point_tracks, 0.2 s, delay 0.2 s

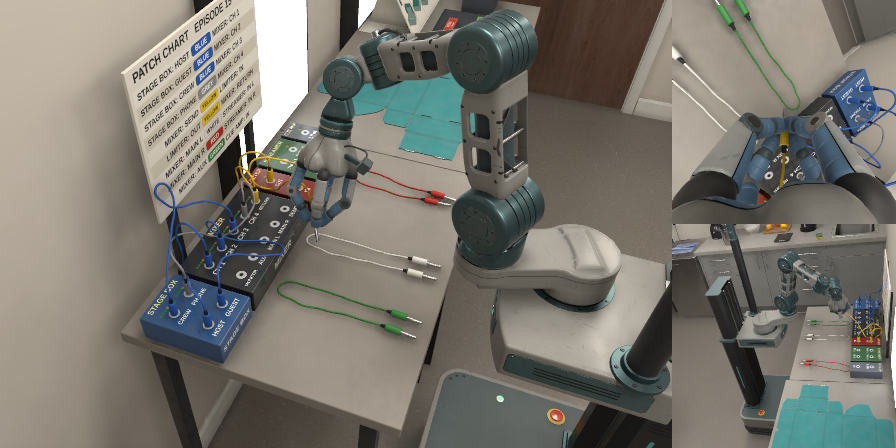R -34 -13 1130, -19 91 37, -97 -22 6, 10, tips 0 -8 157, 10 0 158, 0 20 156, -19 0 156. Base. Camera 1758, 2 -73 -68
0: (328.7, 154.7, 1.086)
1: (324.5, 217.7, 1.129)
2: (309.1, 214.1, 1.131)
3: (0.000, -0.008, 0.157)
4: (0.010, 0.000, 0.158)
5: (0.000, 0.020, 0.156)
6: (-0.019, 0.000, 0.156)
base: (0.000, 0.000, 0.000)

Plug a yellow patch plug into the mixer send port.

0: (331.8, 136.4, 1.067)
1: (320.0, 195.9, 1.127)
2: (309.5, 193.3, 1.124)
3: (0.000, -0.001, 0.154)
4: (-0.003, 0.000, 0.151)
5: (0.000, 0.012, 0.152)
6: (-0.009, 0.000, 0.152)
